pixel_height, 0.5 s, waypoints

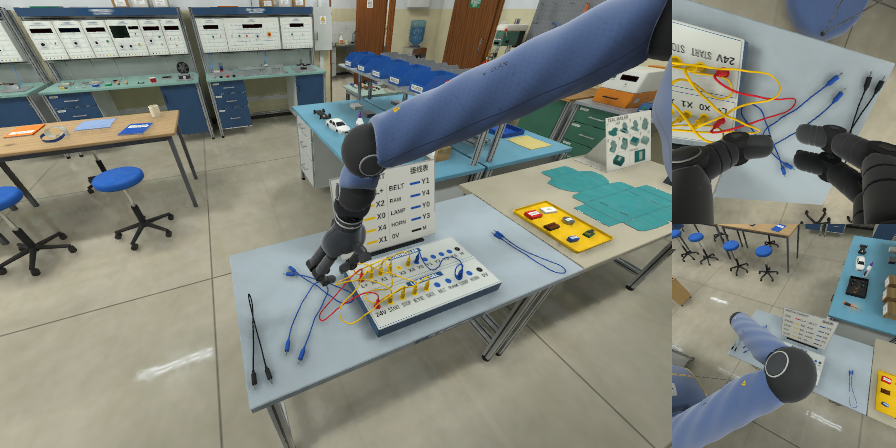R -2 546 481, -15 99 7, -84 -9 -53, 21, tips 0 -22 158, 15 21 160, -15 21 160. Base. Head -2 38. Camera 751, 0 62 78, 100 0 0

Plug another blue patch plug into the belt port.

R323284184502428504499t500499500i500500500m500500500 B500500500
